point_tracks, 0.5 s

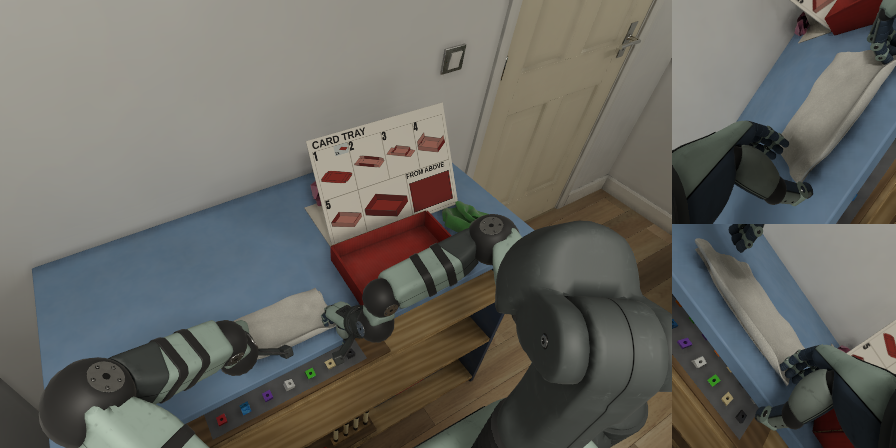R 1 249 1018, -4 66 75, -58 -63 52, 53, tips 12 7 104, 18 72 105, 3 72 105, -10 72 102. L -191 267 939, -2 68 73, 35 69 -63, 53, tips 12 -7 104, 17 -72 105, 3 -72 105, -10 -73 102. Base. Camera 911, 0 -71 -71
0: (337.8, 304.2, 0.929)
1: (344.8, 344.2, 0.999)
2: (326.3, 320.2, 1.037)
3: (0.012, 0.007, 0.104)
4: (0.018, 0.072, 0.105)
5: (0.003, 0.072, 0.105)
6: (-0.010, 0.072, 0.102)
10: (236.1, 319.9, 0.851)
11: (248.3, 365.1, 0.916)
12: (240.6, 335.1, 0.962)
13: (0.012, -0.007, 0.104)
14: (0.017, -0.072, 0.105)
15: (0.003, -0.072, 0.105)
16: (-0.010, -0.073, 0.102)
base: (0.000, 0.000, 0.000)

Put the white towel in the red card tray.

0: (332.5, 288.0, 0.910)
1: (340.7, 331.0, 0.978)
2: (322.4, 307.2, 1.018)
3: (0.012, 0.006, 0.104)
10: (236.0, 319.9, 0.851)
11: (248.2, 365.2, 0.916)
12: (240.5, 335.0, 0.962)
13: (0.013, -0.006, 0.104)
14: (0.018, -0.072, 0.105)
16: (-0.010, -0.072, 0.102)
